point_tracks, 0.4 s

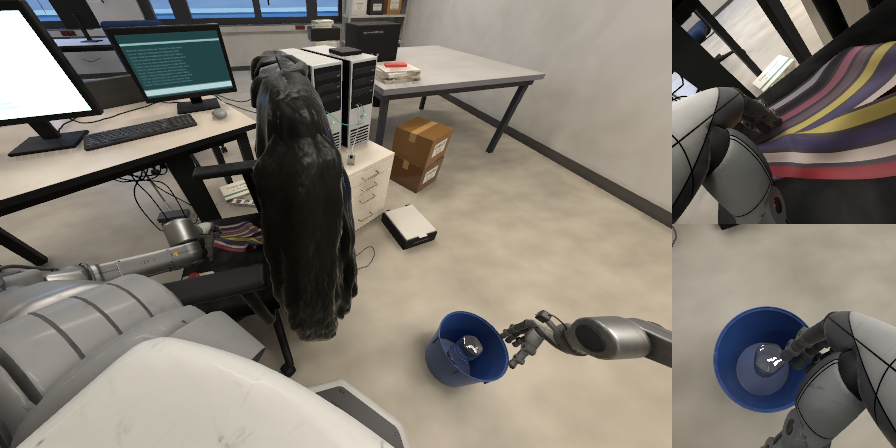R 490 351 633, -46 76 46, 53 -18 83, 91, tips 10 -3 134, 25 105 136, 7 105 136, -11 105 132. L -478 84 895, -1 68 74, 26 71 -65, 104, tips 8 20 129, 25 -120 131, 6 -123 131, -11 -120 127. Camera 1177, 0 -70 -72
0: (545.8, 323.6, 0.578)
1: (510.6, 360.9, 0.587)
2: (506.1, 335.6, 0.679)
3: (0.010, -0.003, 0.134)
4: (0.025, 0.105, 0.136)
5: (0.007, 0.105, 0.136)
6: (-0.011, 0.105, 0.132)
10: (202.4, 223.7, 0.807)
11: (213.9, 256.5, 0.854)
12: (216.6, 232.5, 0.935)
13: (0.008, 0.020, 0.129)
14: (0.025, -0.120, 0.131)
15: (0.006, -0.123, 0.131)
16: (-0.011, -0.120, 0.127)

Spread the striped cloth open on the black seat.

0: (545.7, 323.5, 0.579)
1: (510.5, 360.8, 0.587)
2: (506.0, 335.5, 0.679)
3: (0.010, -0.002, 0.134)
6: (-0.011, 0.105, 0.131)
10: (203.0, 224.9, 0.810)
11: (214.3, 257.5, 0.857)
12: (217.1, 233.7, 0.938)
13: (0.007, 0.027, 0.124)
14: (0.025, -0.126, 0.126)
15: (0.006, -0.126, 0.127)
16: (-0.011, -0.126, 0.123)
